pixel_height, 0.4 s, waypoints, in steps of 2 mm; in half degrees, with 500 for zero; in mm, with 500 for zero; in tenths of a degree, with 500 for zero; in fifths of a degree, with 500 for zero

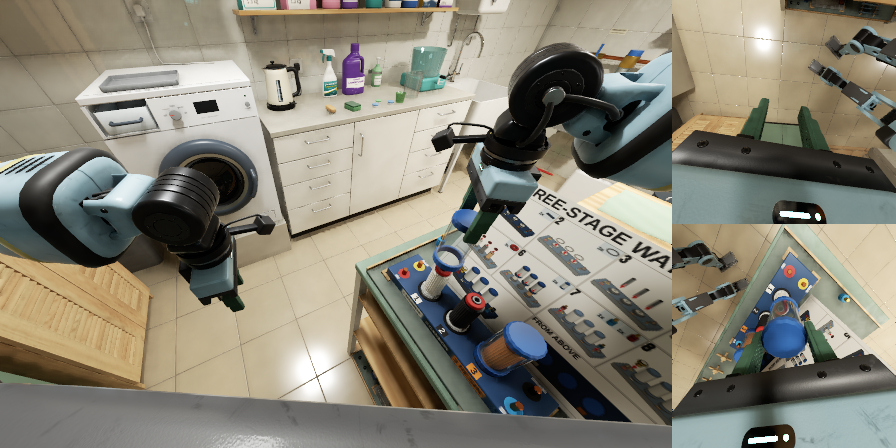R 230 274 276, 0 100 0, 23 0 97, 55. L -183 380 202, 0 100 0, 32 0 -95, 42. Base. Head 3 45. Camera 1394, 0 71 71, 100 0 0

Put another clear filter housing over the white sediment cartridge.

R456244536500497500491 L235292507 B500500500
